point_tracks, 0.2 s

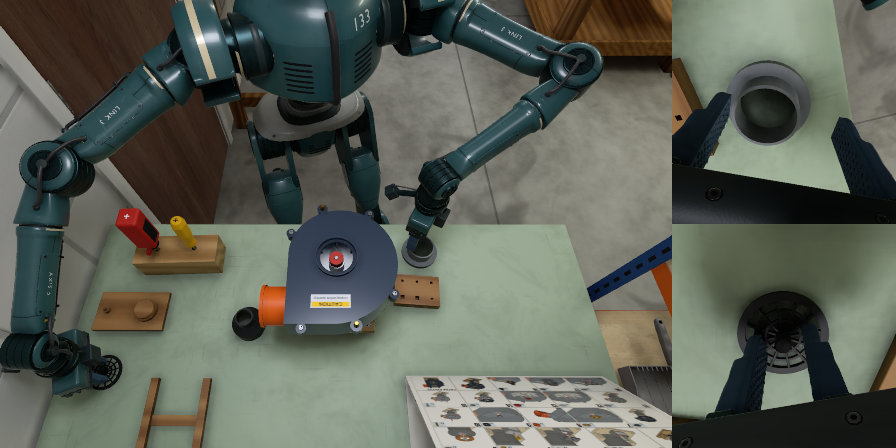R -501 310 808, 1 50 87, -36 -81 46, 29. L 198 18 910, 1 50 87, 50 -75 43, 79. Base. Camera 1635, -1 -50 -87
0: (62.9, 358.8, 0.704)
1: (99.4, 380.9, 0.797)
2: (97.6, 358.2, 0.819)
10: (428.5, 203.3, 0.806)
11: (426.4, 215.0, 0.931)
12: (409.5, 246.8, 0.889)
base: (0.000, 0.000, 0.000)

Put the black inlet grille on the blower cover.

0: (63.7, 358.8, 0.707)
1: (99.8, 380.9, 0.800)
2: (98.0, 358.2, 0.822)
